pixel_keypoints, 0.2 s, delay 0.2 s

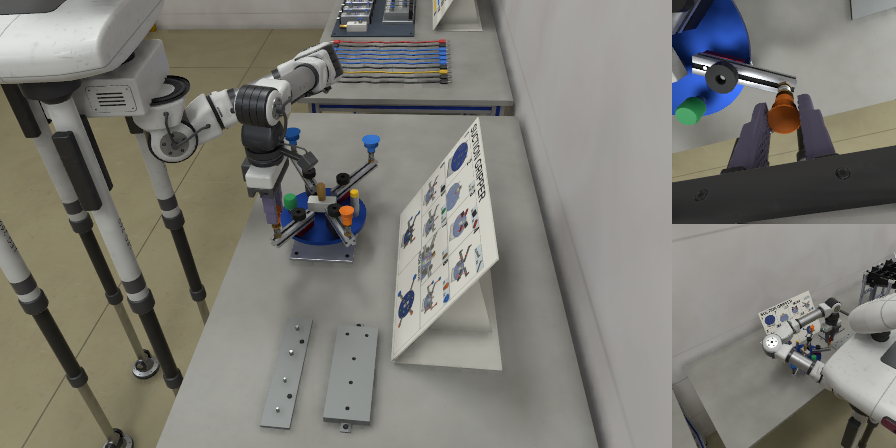R -118 -23 1055, 5 77 63, -19 63 -76, 26. Base. Camera 820, -5 -77 -63

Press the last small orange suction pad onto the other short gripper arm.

R430405504439478495437488513 B500500500
